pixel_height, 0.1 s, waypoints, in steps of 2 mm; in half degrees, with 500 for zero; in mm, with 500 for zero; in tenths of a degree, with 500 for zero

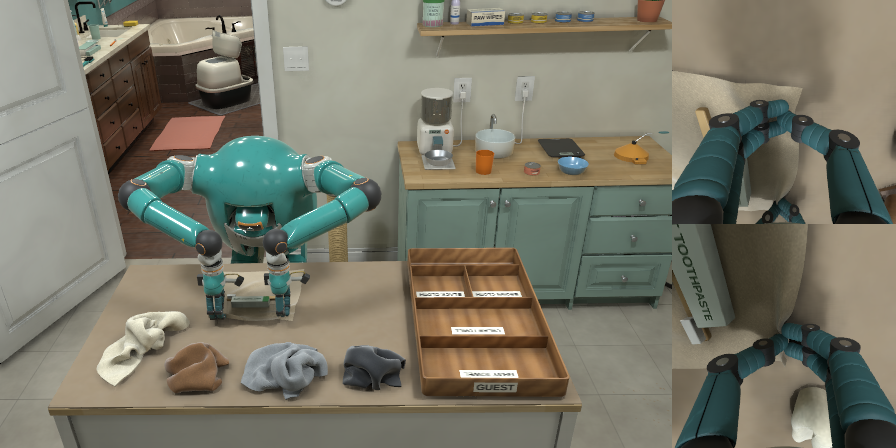R -366 1063 1408, 0 100 0, -5 0 -100, 0, tips 0 -5 141, 12 6 143, -12 7 144. L -186 1063 1403, 0 100 0, -3 0 -100, 0, tips 0 2 139, 12 -4 142, -12 -3 142. Base. Camera 1878, -2 48 87, 100 3 0

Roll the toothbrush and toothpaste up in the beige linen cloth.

R219312407t500513493i500488495m500487494 L282312407t500491495i500509496m500508497 B500500500
